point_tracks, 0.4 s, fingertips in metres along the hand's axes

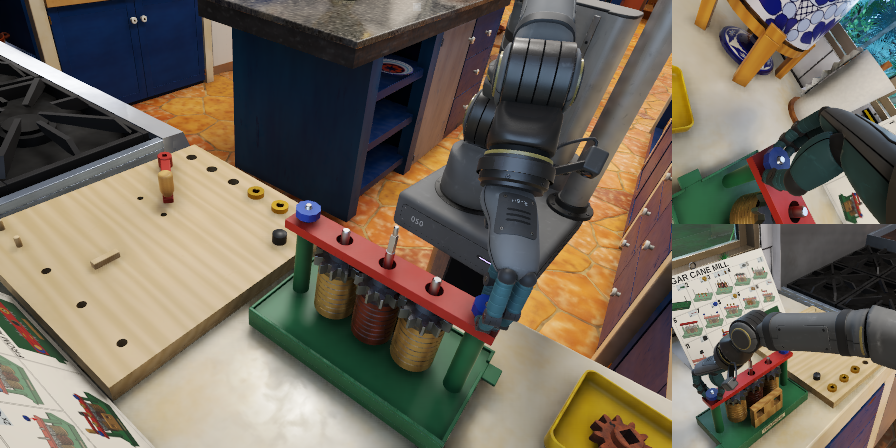R 149 81 437, -11 79 60, -21 57 -79, 22, tips 12 20 104, 17 54 105, 4 55 105. Base. Camera 471, 11 -79 -61
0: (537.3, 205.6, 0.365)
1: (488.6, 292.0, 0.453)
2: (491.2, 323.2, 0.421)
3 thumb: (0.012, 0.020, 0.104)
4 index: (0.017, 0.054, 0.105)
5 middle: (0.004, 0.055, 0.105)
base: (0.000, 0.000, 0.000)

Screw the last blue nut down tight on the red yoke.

0: (534.2, 205.0, 0.366)
1: (488.0, 296.8, 0.448)
2: (486.4, 316.3, 0.427)
3 thumb: (0.016, 0.048, 0.094)
4 index: (0.017, 0.035, 0.097)
5 middle: (0.004, 0.044, 0.101)
